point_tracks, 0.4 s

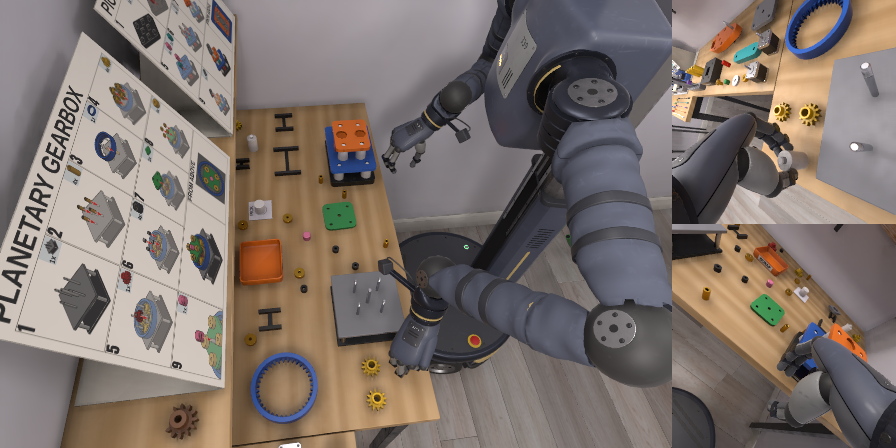R 179 -157 1126, -3 56 83, -97 19 -16, 40, tips 15 19 124, 24 74 125, 6 74 125, -10 40 66, -22 40 59. L 150 267 860, 24 53 81, 58 -75 32, 21, tips 15 -28 124, 24 -65 125, 6 -63 125, -10 -40 58, -21 -40 53. Base. Camera 1710, 3 -56 -83
0: (409.8, 130.9, 1.027)
1: (412.5, 162.4, 1.131)
2: (391.4, 166.2, 1.122)
3: (0.015, 0.019, 0.124)
4: (0.024, 0.074, 0.125)
5: (0.006, 0.074, 0.125)
6: (-0.010, 0.040, 0.066)
7: (-0.022, 0.040, 0.059)
10: (402.2, 335.5, 0.763)
11: (413.9, 345.6, 0.867)
12: (403.5, 362.6, 0.853)
13: (0.015, -0.028, 0.124)
14: (0.024, -0.065, 0.125)
15: (0.006, -0.063, 0.125)
16: (-0.010, -0.040, 0.058)
17: (-0.021, -0.040, 0.053)
base: (0.000, 0.000, 0.000)

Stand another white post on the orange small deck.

0: (410.0, 130.6, 1.028)
1: (412.7, 162.2, 1.132)
2: (391.5, 166.1, 1.122)
10: (393.3, 299.9, 0.705)
11: (405.7, 319.8, 0.805)
12: (397.8, 330.3, 0.798)
13: (0.017, -0.043, 0.120)
14: (0.023, -0.056, 0.123)
15: (0.006, -0.057, 0.122)
16: (-0.011, -0.042, 0.056)
17: (-0.021, -0.041, 0.052)
